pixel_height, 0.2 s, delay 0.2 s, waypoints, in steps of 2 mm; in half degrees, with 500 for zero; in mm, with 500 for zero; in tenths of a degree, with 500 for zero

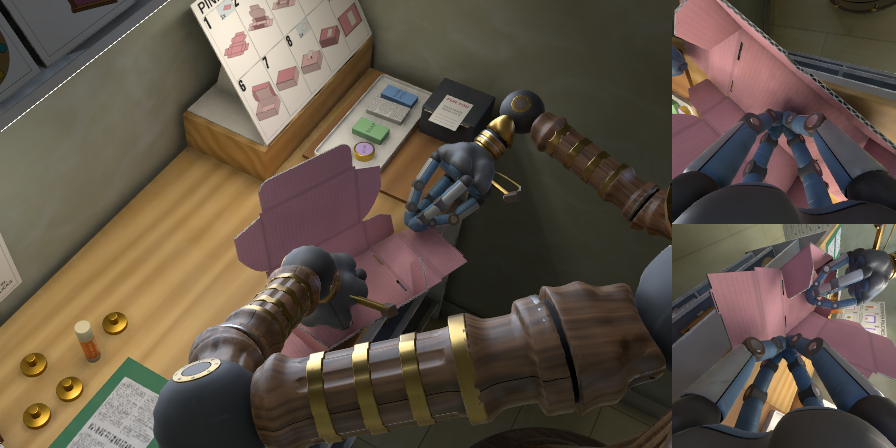R 193 1132 961, -68 49 -55, -73 -55 41, 0, tips 0 -6 179, 9 3 180, -2 10 181, -11 0 179. L 44 1159 798, 18 87 45, 43 34 -83, 0, tips 0 7 179, 9 -2 180, 1 -12 180, -9 -2 180. Base. Camera 1983, 3 77 64, 100 -4 0

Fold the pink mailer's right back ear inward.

R402203421494508495500t500524484i464497473m502463472r534499475 L336300410500500499500t500476483i464501473m500535474r536502473 B500500500
